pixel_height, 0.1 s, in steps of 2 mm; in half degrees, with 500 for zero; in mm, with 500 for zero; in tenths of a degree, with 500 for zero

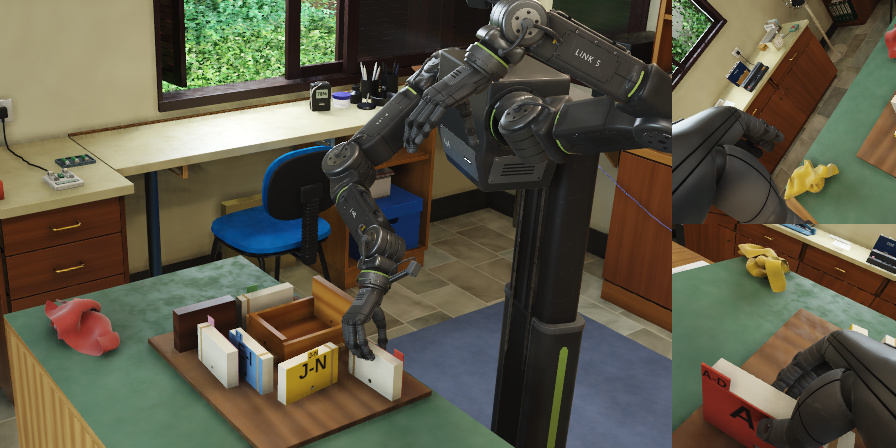R 95 873 1493, 28 91 -30, -72 0 -69, 20, tips 13 20 105, 18 53 106, 3 52 105, -11 51 102, -24 49 92. L 167 407 1308, 0 100 0, 97 0 25, 81, tips 13 10 103, 18 -89 104, 3 -90 105, -11 -90 102, -24 -88 86. Base. Camera 1835, 1 38 92, 100 -3 0

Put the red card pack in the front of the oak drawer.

R374346487500500500484t501520494i499489496m500495498r500497499l501498500 L441140714 B500500500
